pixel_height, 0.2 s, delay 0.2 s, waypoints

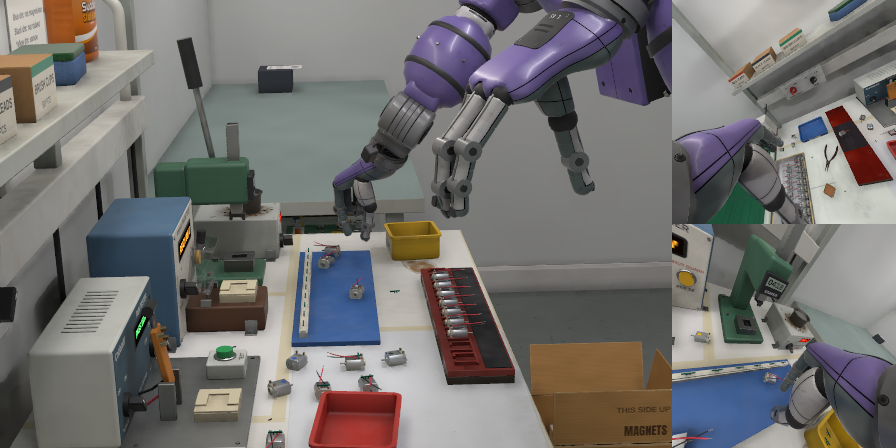R 21 488 1619, 2 100 2, -69 0 72, 12, tips 15 28 125, 15 66 126, 6 43 74, -10 41 66. L 133 200 766, 0 100 0, 95 0 32, 96, tips 15 12 123, 21 -106 124, 4 -106 125, -13 -107 122. Base. Camera 570, -1 28 96, 100 3 0

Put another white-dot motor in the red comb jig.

R332231072498472502501t500500500i500499500m500500500r500500499 L515187370500500500500 B500500500
